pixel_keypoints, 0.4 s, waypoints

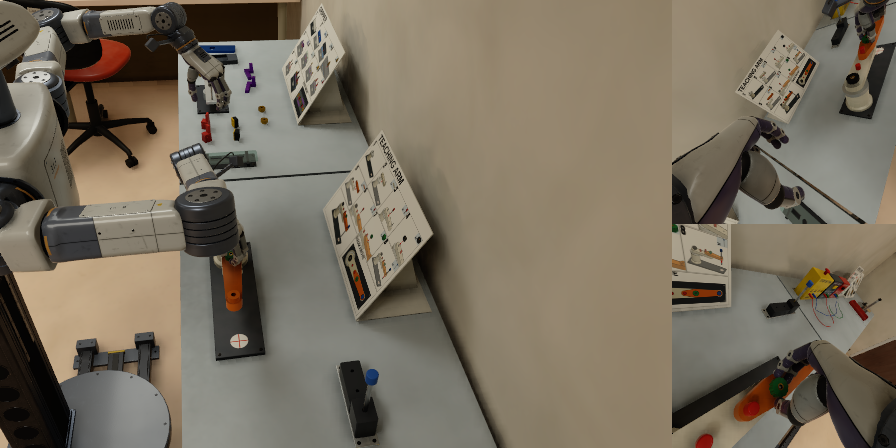R -237 67 1354, -5 76 65, 66 52 -55, 22, tips 9 27 124, 26 65 126, 7 64 125, -10 43 56, -22 42 51. L -338 -325 1593, -6 76 65, -91 -30 27, 65, tips 15 -7 125, 24 -87 126, 7 -87 126, -10 -41 66, -22 -39 60. Base. Camera 1119, 6 -76 -65

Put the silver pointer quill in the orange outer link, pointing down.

R391482501387533504402553498t506494500i498508500m499509500r500497505l500498505 L368252500359310500385320501t500500500i500500500m500499500r500500500l500500500 B500500500
